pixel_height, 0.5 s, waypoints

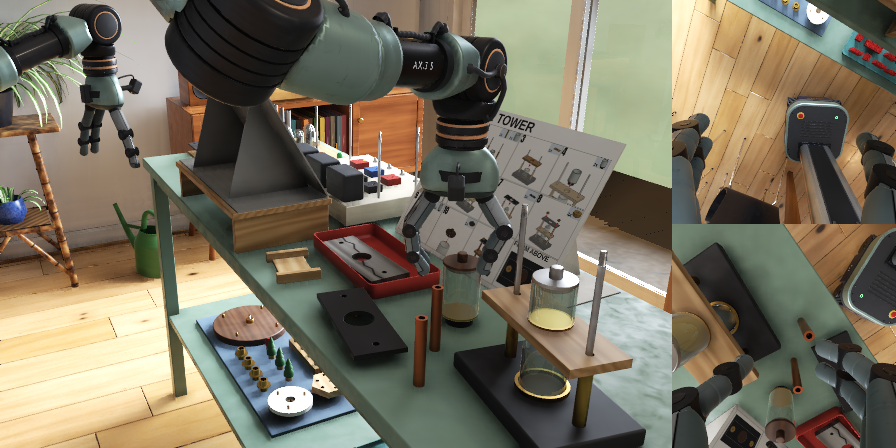R 144 342 770, 0 100 0, -99 0 17, 55, tips 0 -36 145, 12 36 147, -12 36 147. L -426 332 1253, 0 100 0, 77 0 -64, 126, tips 0 75 145, 12 -74 147, -12 -74 147. Base. Camera 525, 0 36 93, 100 0 0

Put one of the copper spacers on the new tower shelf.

R423309111500500500492t500502500i500497500m500497500 L110152194 B500501500
